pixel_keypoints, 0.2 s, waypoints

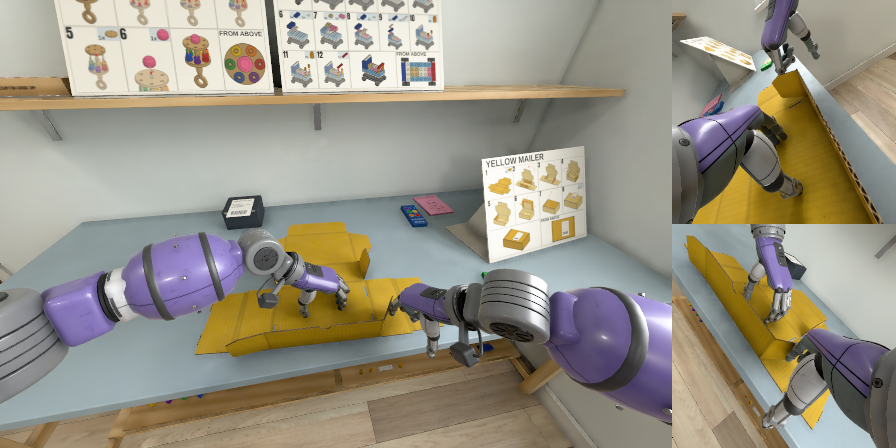R 151 215 457, 0 82 58, -55 -48 68, 60, tips 15 -5 124, 15 97 126, 6 43 74, -10 40 66. L -29 196 522, 0 81 59, -96 17 -23, 66, tips 15 -5 125, 21 -87 126, 4 -87 125, -12 -89 122. Base. Head -6 35. Camera 479, 0 -82 -58

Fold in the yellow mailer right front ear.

R568596510568677506548629511t500503501i500499501m500500500r500500500 L485576520467636510504622516t502502499i500502500m498487501r500501500 B500500500 E498502
